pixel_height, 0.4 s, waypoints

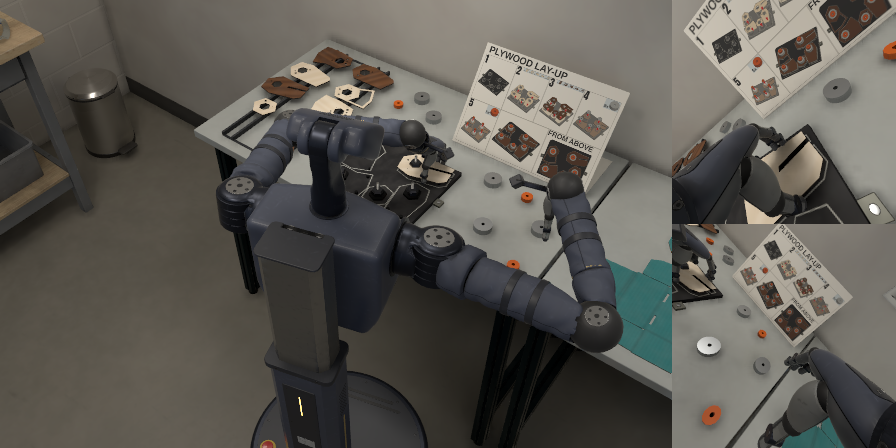R 457 1196 1150, 0 100 0, 38 0 92, 96, tips 15 -12 123, 21 106 124, 4 106 125, -13 107 122, -28 104 102. L 216 1316 1472, -2 100 3, -60 1 -80, 77, tips 17 -2 125, 24 -93 125, 5 -95 125, -10 -43 56, -22 -41 51. Base. Camera 1351, -3 72 69, 100 4 0

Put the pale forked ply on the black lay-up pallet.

R549218155 L431170030500500500486t500492500i500504500m500504500r500500500l501500501
